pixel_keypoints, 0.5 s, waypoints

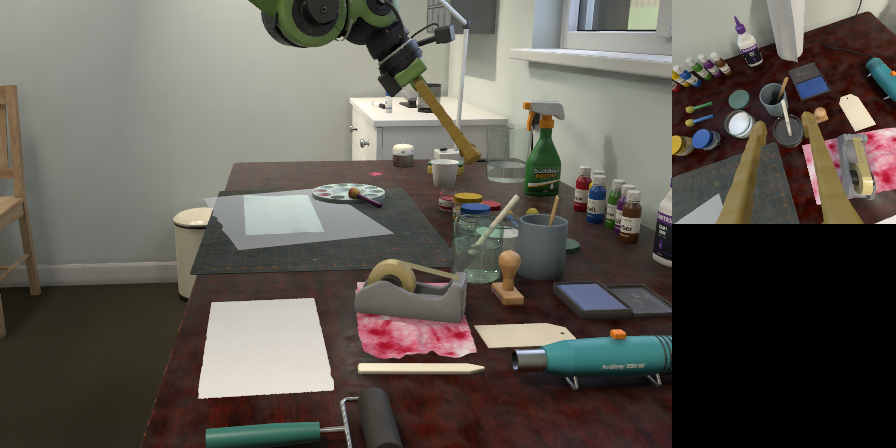R 202 -115 1071, 61 77 16, -7 26 -96, 55. Camera 386, 0 -96 -27

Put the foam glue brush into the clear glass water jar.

R568256493612346495618355490
